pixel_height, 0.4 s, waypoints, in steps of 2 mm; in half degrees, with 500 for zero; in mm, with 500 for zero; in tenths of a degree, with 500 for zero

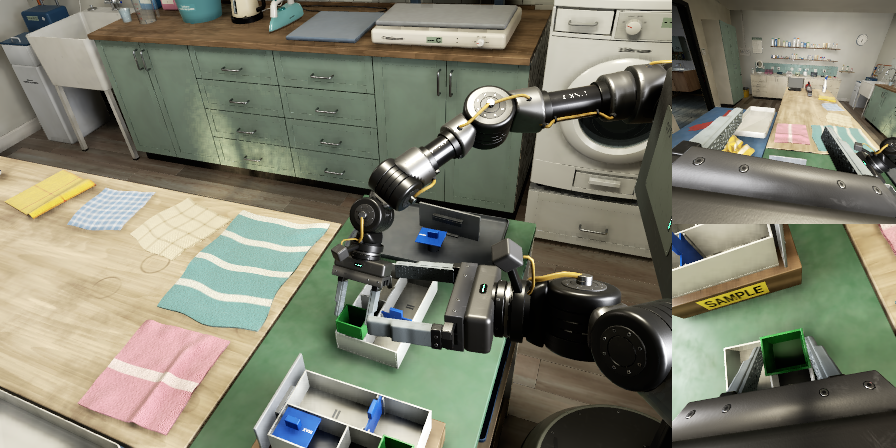R -55 820 757, -27 82 -51, -89 0 46, 58. L 16 469 458, -94 7 33, 34 18 92, 110. Base. Camera 1769, -7 61 79, 99 11 0

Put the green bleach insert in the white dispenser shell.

R354319466500500500490 L392295650 B500500500
